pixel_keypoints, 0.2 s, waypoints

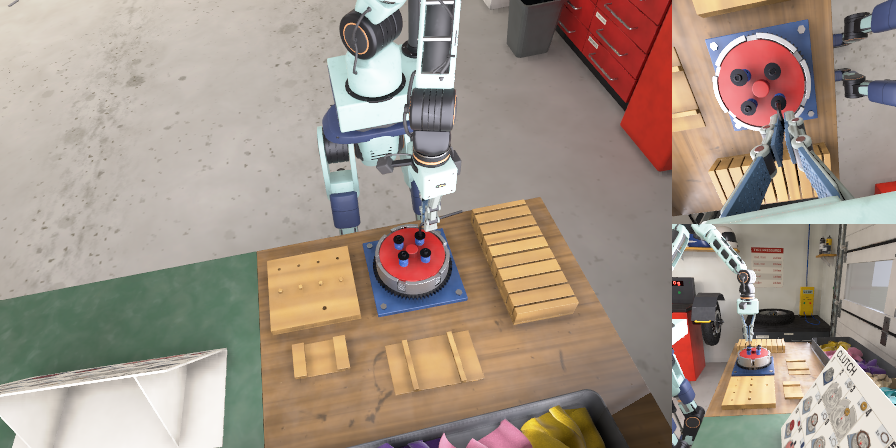R 189 -8 961, 13 61 78, -23 -75 63, 5. Base. Camera 903, -13 -62 -77

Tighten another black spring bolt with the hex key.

R595435498594501499593491495 B500500500
